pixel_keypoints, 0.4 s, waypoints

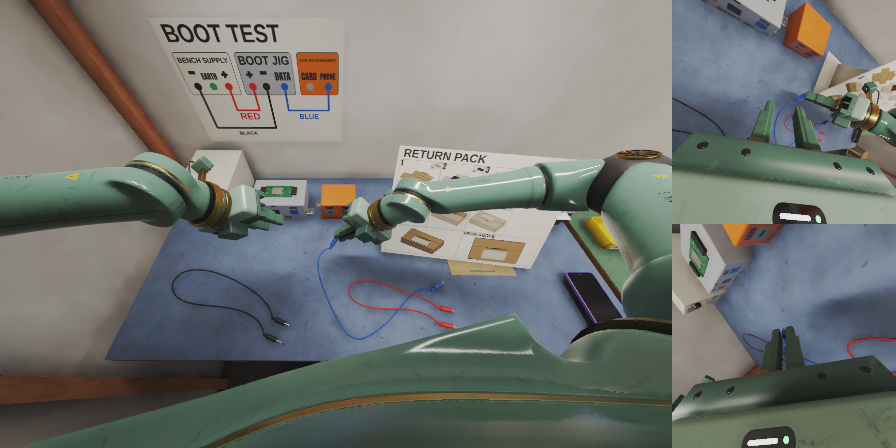R 13 28 572, -63 35 70, 74 54 40, 7. L -135 -3 464, 43 18 88, 88 -29 -37, 27. Base. Head -13 55. Camera 601, 0 -57 -82

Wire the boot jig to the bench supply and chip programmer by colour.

R525484558484504519489509519 L405493609457502584441511584 B500500500
